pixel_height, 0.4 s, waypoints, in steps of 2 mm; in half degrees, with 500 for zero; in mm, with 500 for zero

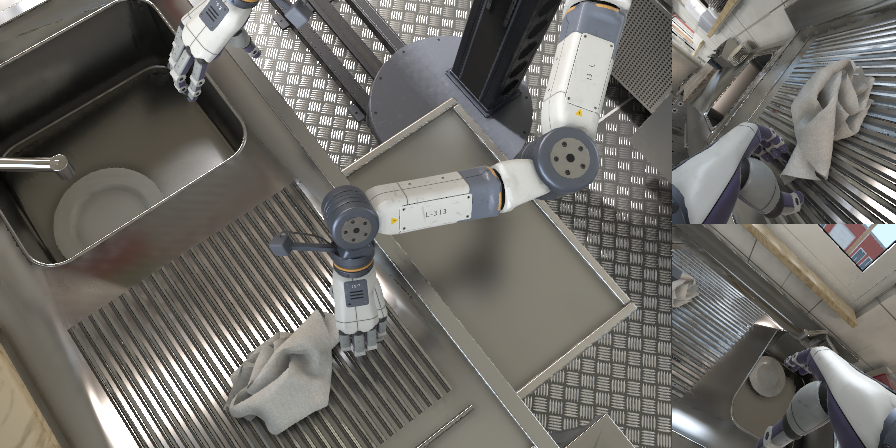R -151 963 585, 0 100 0, -80 0 -60, 96, tips 15 -12 123, 21 106 124, 4 106 125, -13 107 122, -28 104 102. L 38 1159 249, 0 100 0, -15 0 99, 57, tips 15 -11 124, 21 -83 125, 4 -83 125, -12 -84 122, -27 -85 109. Camera 2056, 2 94 34, 100 -2 0

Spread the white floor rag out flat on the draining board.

R222071546 L344322441500500500501t500500500i500500500m500500500r500500500l500500500
